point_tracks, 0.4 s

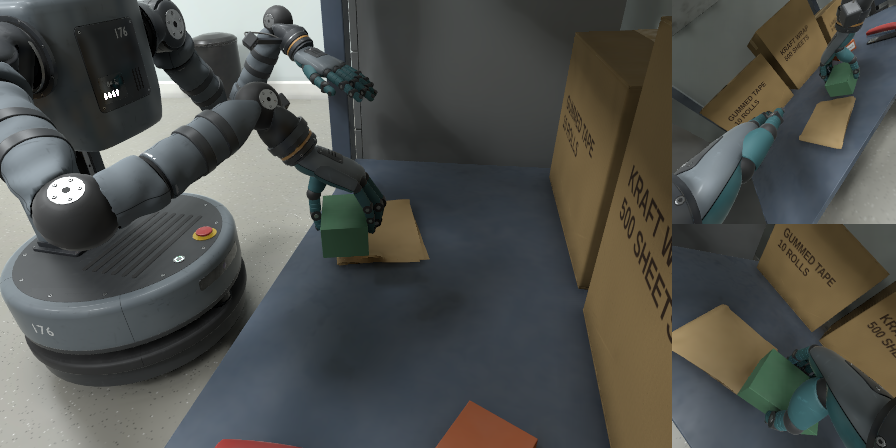R 13 -6 717, 7 86 50, 100 -8 0, 63, tips 16 9 125, 21 87 126, 4 87 125, -12 86 122, -27 86 109. L -13 -234 947, 23 90 37, -72 -10 69, 30, tips 55 -104 74, 27 -144 97, 4 -154 102, -18 -145 97, -40 -122 85. Camera 681, -7 -86 -51
0: (338.2, 147.8, 0.657)
1: (316.8, 221.6, 0.717)
2: (369.2, 217.4, 0.717)
3: (0.016, 0.009, 0.125)
4: (0.021, 0.087, 0.126)
5: (0.004, 0.087, 0.125)
6: (-0.012, 0.086, 0.122)
7: (-0.027, 0.086, 0.109)
10: (315.0, 51.0, 0.903)
11: (320.5, 111.6, 0.964)
12: (337.6, 110.0, 0.930)
13: (0.055, -0.104, 0.074)
14: (0.027, -0.144, 0.097)
15: (0.004, -0.154, 0.102)
16: (-0.018, -0.145, 0.097)
17: (-0.040, -0.122, 0.085)

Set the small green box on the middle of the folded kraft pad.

0: (364.6, 129.2, 0.726)
1: (347.6, 197.3, 0.787)
2: (386.9, 194.2, 0.787)
3: (0.015, 0.039, 0.120)
4: (0.021, 0.071, 0.125)
5: (0.004, 0.078, 0.124)
6: (-0.012, 0.082, 0.122)
7: (-0.027, 0.085, 0.109)
10: (315.0, 51.0, 0.903)
11: (320.6, 111.6, 0.965)
12: (337.6, 110.0, 0.930)
13: (0.056, -0.104, 0.074)
17: (-0.040, -0.123, 0.085)
